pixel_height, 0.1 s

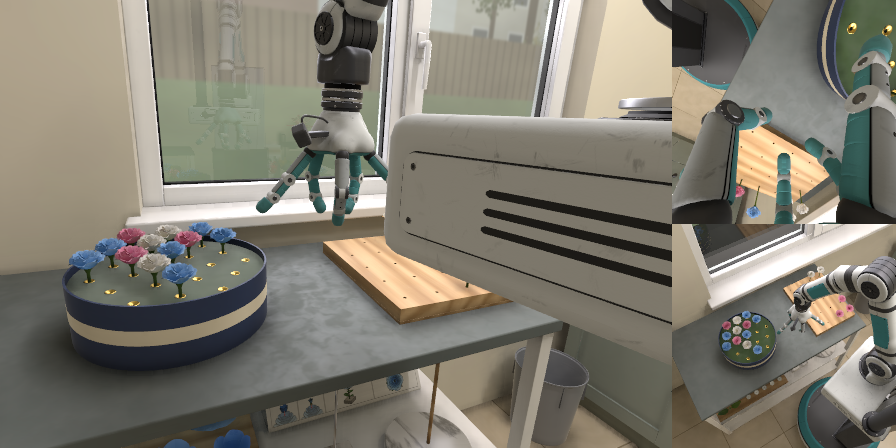R 5 147 591, -2 100 2, -9 -2 100, 56, tips 0 -36 146, 110 -35 132, 21 29 146, -21 29 147, -112 -37 129. Base. Camera 347, 1 28 96, 100 -3 0

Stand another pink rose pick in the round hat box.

R362207200501493499499t500501500i504499496m500499500r500500500l500500500
